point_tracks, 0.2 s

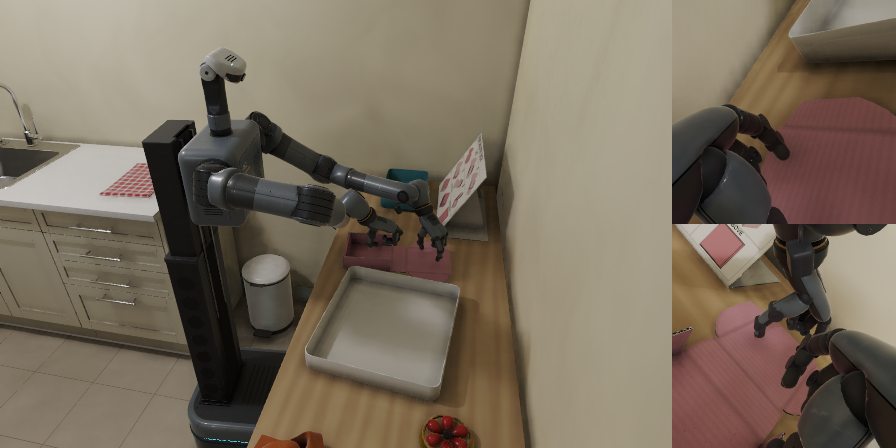R 165 72 1595, 7 84 54, 99 -13 8, 28, tips 17 16 108, 27 77 109, 6 44 75, -13 40 66. L 332 98 1660, 2 85 52, -62 -40 67, 44, tips 17 -5 120, 27 -87 121, 6 -44 75, -13 -40 67. Base. Camera 1851, -3 -85 -53
0: (383.6, 214.3, 1.530)
1: (377.2, 245.5, 1.593)
2: (391.2, 243.5, 1.597)
3: (0.017, 0.016, 0.108)
4: (0.027, 0.077, 0.109)
5: (0.006, 0.044, 0.075)
6: (-0.013, 0.040, 0.066)
10: (433.0, 221.8, 1.597)
11: (423.1, 247.0, 1.681)
12: (436.8, 255.1, 1.638)
13: (0.017, -0.005, 0.120)
14: (0.027, -0.087, 0.121)
15: (0.006, -0.044, 0.075)
16: (-0.013, -0.040, 0.067)
base: (0.000, 0.000, 0.000)

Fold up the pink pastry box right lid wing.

0: (400.0, 220.0, 1.501)
1: (394.6, 251.6, 1.565)
2: (408.1, 247.8, 1.573)
3: (0.017, 0.016, 0.107)
5: (0.006, 0.043, 0.075)
10: (432.8, 223.4, 1.600)
11: (423.0, 248.5, 1.685)
12: (436.7, 256.5, 1.642)
13: (0.017, -0.006, 0.120)
